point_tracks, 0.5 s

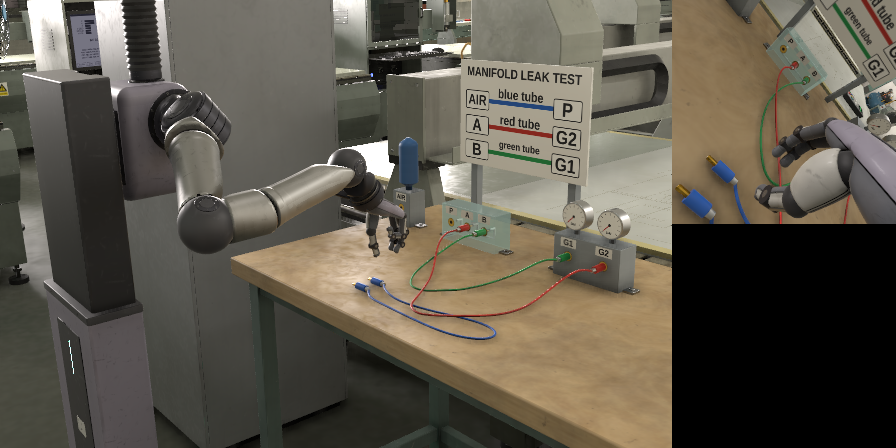R 94 46 1540, 3 95 30, 80 -20 57, 30, tips 13 18 104, 20 61 105, 5 60 105, -8 34 55. Base. Camera 569, -4 -96 -29
0: (383.7, 186.4, 1.504)
1: (374.2, 250.3, 1.526)
2: (394.3, 244.5, 1.554)
3: (0.013, 0.018, 0.104)
4: (0.020, 0.061, 0.105)
5: (0.005, 0.060, 0.105)
6: (-0.008, 0.034, 0.055)
base: (0.000, 0.000, 0.000)

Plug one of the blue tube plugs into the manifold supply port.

0: (382.0, 195.7, 1.510)
1: (373.1, 259.5, 1.530)
2: (392.8, 253.4, 1.560)
3: (0.012, 0.018, 0.104)
